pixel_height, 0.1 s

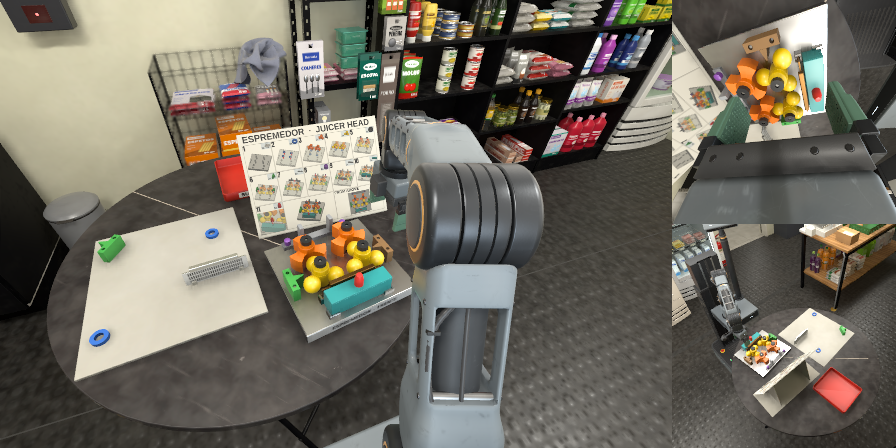R 117 450 561, -3 100 2, 39 3 -92, 94. Base. Head -20 41. Camera 675, 0 66 75, 100 0 0

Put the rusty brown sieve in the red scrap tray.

R391212225498491497500 B500500500
